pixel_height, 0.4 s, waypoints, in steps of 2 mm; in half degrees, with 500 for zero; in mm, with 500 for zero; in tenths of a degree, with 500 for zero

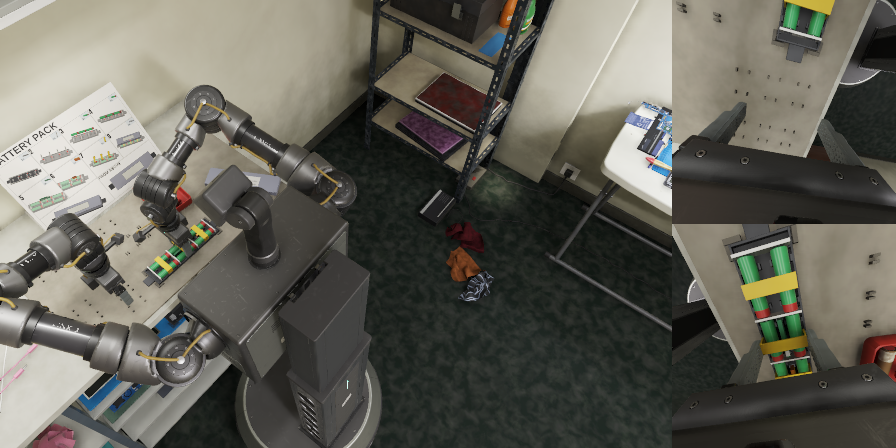R -460 1269 750, 0 100 0, -77 0 63, 60. L -593 1217 587, 0 100 0, 77 0 -63, 100. Base. Camera 2172, 0 84 54, 100 0 0

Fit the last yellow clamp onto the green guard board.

R181247444500500500491 L115287477500500499500 B500500501
